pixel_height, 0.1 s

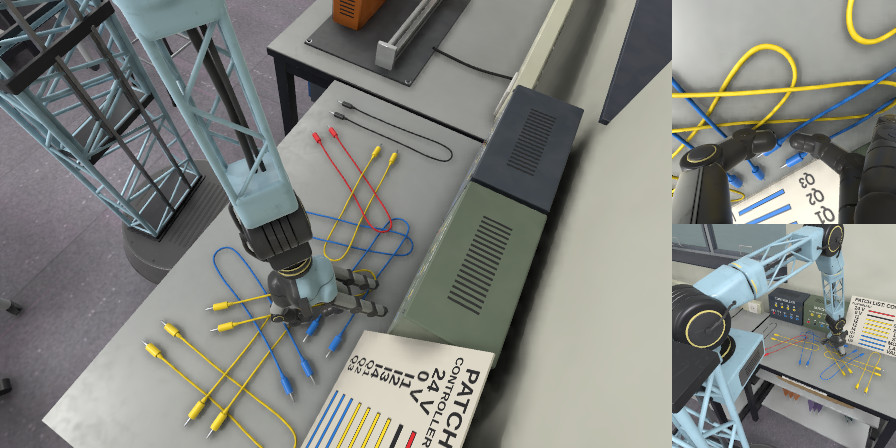R -17 703 165, 20 95 -24, 96 -14 23, 15, tips 0 -21 158, 30 121 160, 0 17 160, -30 121 160. Camera 712, 2 89 46, 100 -3 0

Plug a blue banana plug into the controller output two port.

R317314009500500500492t500504500i500504496m500495500r500504496
